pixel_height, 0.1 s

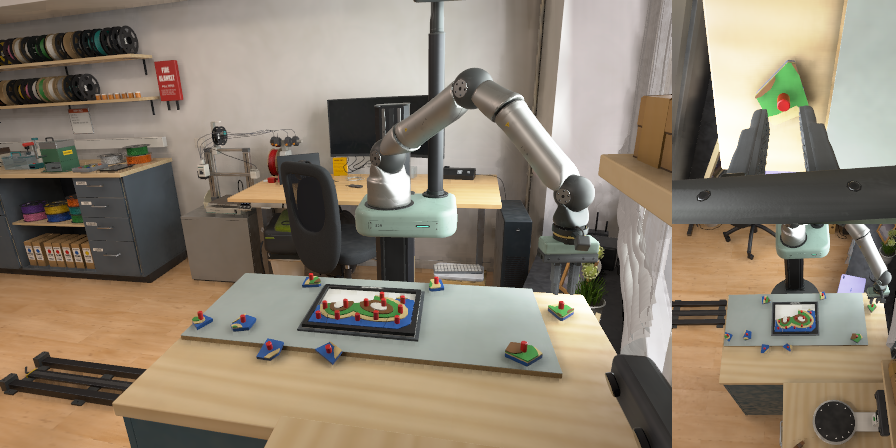R 489 480 888, 0 100 0, -99 0 12, 24. Base. Camera 544, -2 31 95, 100 6 0

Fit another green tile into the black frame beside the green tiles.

R562288062500500500500 B500500500
